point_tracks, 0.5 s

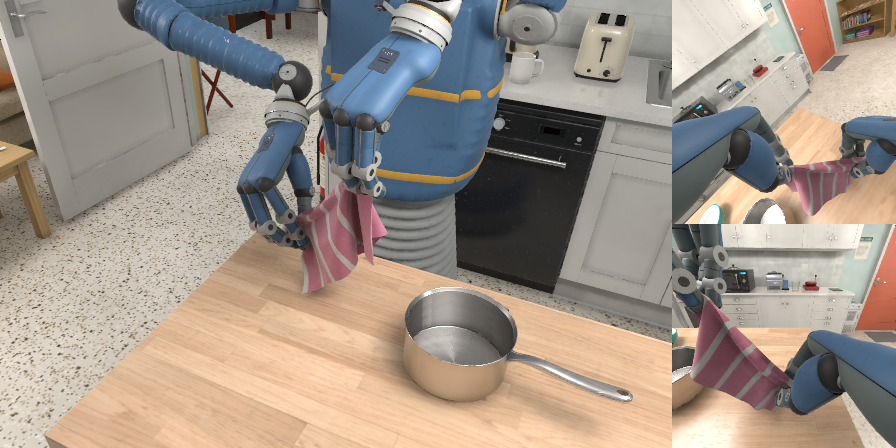R -66 22 1087, 36 91 21, -66 41 -63, 0, tips 26 63 199, 36 85 201, 7 81 199, -22 81 194. L 35 -77 899, 0 82 57, 71 -40 58, 0, tips 25 -63 198, 36 -84 201, 8 -81 199, -22 -81 194. Camera 737, 1 -82 -57
0: (277.0, 176.4, 1.061)
1: (304.5, 232.2, 1.093)
2: (297.1, 236.5, 1.080)
3: (0.026, 0.063, 0.199)
4: (0.036, 0.085, 0.201)
5: (0.007, 0.081, 0.199)
6: (-0.022, 0.081, 0.194)
10: (359.3, 103.1, 0.830)
11: (361.6, 172.2, 0.904)
12: (352.9, 176.6, 0.893)
13: (0.025, -0.063, 0.198)
14: (0.036, -0.084, 0.201)
15: (0.008, -0.081, 0.199)
16: (-0.022, -0.081, 0.194)

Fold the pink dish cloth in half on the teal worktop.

0: (287.1, 148.9, 1.032)
1: (304.9, 206.0, 1.088)
2: (297.6, 210.4, 1.075)
3: (0.030, 0.098, 0.185)
4: (0.035, 0.062, 0.192)
5: (0.008, 0.072, 0.195)
6: (-0.022, 0.082, 0.194)
10: (382.0, 127.1, 0.821)
11: (383.2, 195.2, 0.894)
12: (372.9, 198.8, 0.885)
13: (0.030, -0.097, 0.185)
14: (0.035, -0.062, 0.192)
15: (0.008, -0.074, 0.195)
16: (-0.022, -0.082, 0.194)
